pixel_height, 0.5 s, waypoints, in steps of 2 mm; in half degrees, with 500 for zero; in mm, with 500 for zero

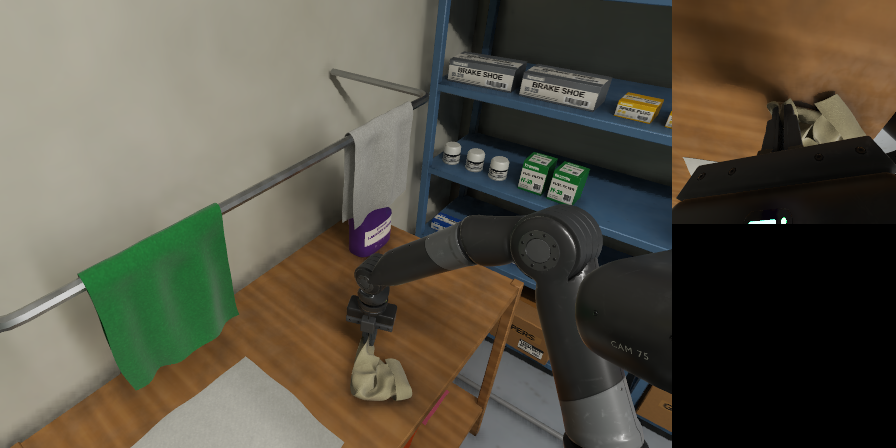R 62 885 731, -4 100 3, 96 4 -29, 4. Camera 1760, -1 59 81, 100 2 0

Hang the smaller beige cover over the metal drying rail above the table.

R372322488510512514496
